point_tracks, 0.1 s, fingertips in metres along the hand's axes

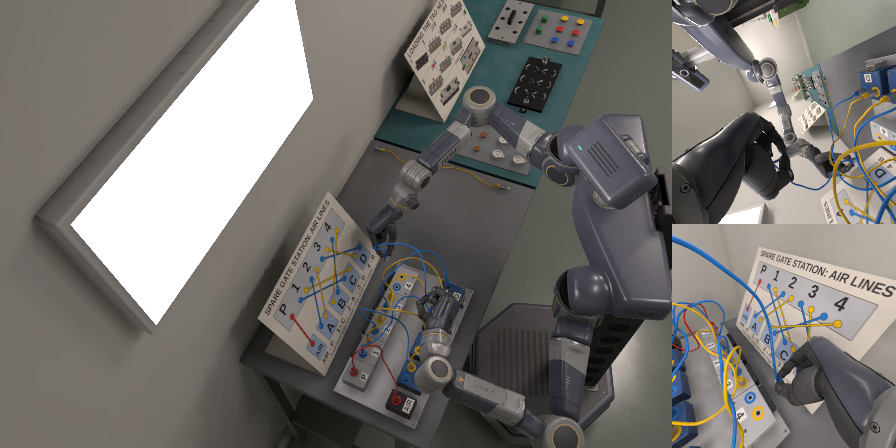R 139 81 1727, 16 91 39, -99 17 1, 0, tips 13 37 124, 16 57 126, 7 45 62, -10 43 56, -22 42 51. L 223 169 1500, -43 -52 74, -83 55 -10, 0, tips 17 -35 106, 19 -54 107, 6 -45 63, -10 -43 56, -22 -42 51. Base. Camera 1633, -11 -55 -83
0: (378.3, 212.9, 1.680)
1: (387.4, 251.0, 1.727)
2: (380.5, 252.2, 1.727)
3 thumb: (0.013, 0.037, 0.124)
4 index: (0.016, 0.057, 0.126)
5 middle: (0.007, 0.045, 0.062)
6 ring: (-0.010, 0.043, 0.056)
7 little: (-0.022, 0.042, 0.051)
10: (453.5, 322.9, 1.412)
11: (422.2, 293.9, 1.499)
12: (428.9, 289.3, 1.501)
13 thumb: (0.017, -0.035, 0.106)
14 index: (0.019, -0.054, 0.107)
15 middle: (0.006, -0.045, 0.063)
16 ring: (-0.010, -0.043, 0.056)
17 little: (-0.022, -0.042, 0.051)
base: (0.000, 0.000, 0.000)

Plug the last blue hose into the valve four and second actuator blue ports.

0: (379.0, 222.8, 1.680)
1: (388.9, 260.7, 1.725)
2: (381.9, 262.0, 1.726)
3 thumb: (0.016, 0.052, 0.120)
4 index: (0.018, 0.043, 0.121)
6 ring: (-0.011, 0.042, 0.056)
10: (450.8, 337.3, 1.442)
11: (420.0, 306.3, 1.525)
12: (426.6, 302.0, 1.527)
13 thumb: (0.019, -0.050, 0.098)
14 index: (0.022, -0.042, 0.100)
16 ring: (-0.011, -0.043, 0.056)
